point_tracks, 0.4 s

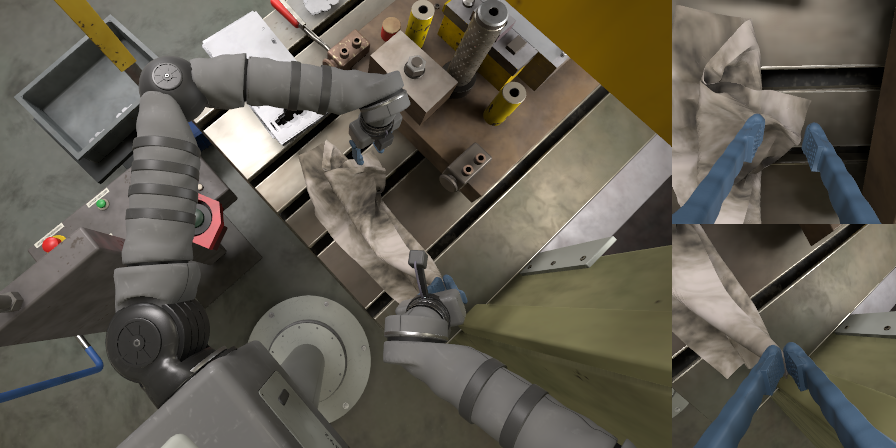R 206 118 747, 40 -16 90, 85 -31 -43, 1. L 77 -170 912, -1 19 98, 85 -51 10, 40. Camera 947, 0 -19 -98
0: (431.6, 306.8, 0.638)
1: (437.4, 285.8, 0.751)
2: (448.2, 283.2, 0.742)
10: (373.0, 128.5, 0.794)
11: (378.6, 144.0, 0.915)
12: (356.8, 156.8, 0.909)

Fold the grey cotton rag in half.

0: (431.7, 306.8, 0.638)
1: (436.9, 286.0, 0.752)
2: (448.8, 283.0, 0.741)
10: (380.0, 127.9, 0.836)
11: (384.2, 143.5, 0.957)
12: (364.3, 154.2, 0.951)
